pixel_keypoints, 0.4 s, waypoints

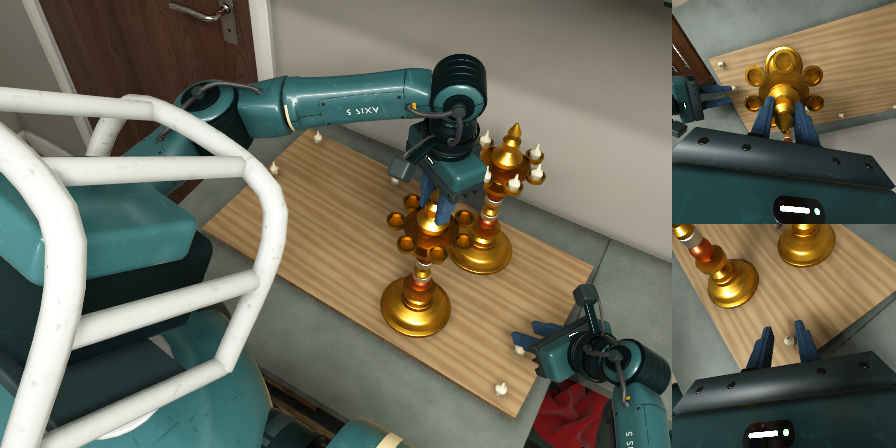R 306 174 951, -34 -4 94, 88 -36 30, 30. L 140 -23 849, 0 63 78, -47 -69 55, 27. Base. Camera 927, 0 -63 -78

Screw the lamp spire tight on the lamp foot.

L610382500587453504608495496 B500500500
